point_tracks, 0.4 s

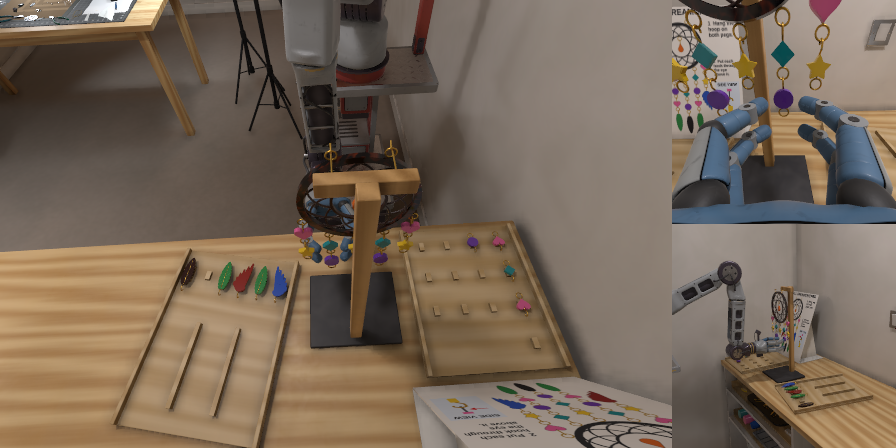R -9 49 622, 6 83 -56, -100 6 -2, 33, tips 18 -25 147, 18 24 147, -18 25 147, -18 -24 147. Base. Camera 1551, -2 -56 -83
0: (327.0, 198.5, 0.689)
1: (344.1, 248.2, 0.623)
2: (315.8, 249.9, 0.622)
3: (0.018, -0.025, 0.147)
4: (0.018, 0.024, 0.147)
5: (-0.018, 0.025, 0.147)
6: (-0.018, -0.024, 0.147)
base: (0.000, 0.000, 0.000)

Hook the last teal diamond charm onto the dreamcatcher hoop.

0: (326.8, 195.0, 0.694)
1: (344.0, 243.8, 0.628)
2: (315.7, 245.6, 0.627)
5: (-0.018, 0.025, 0.146)
6: (-0.018, -0.023, 0.147)
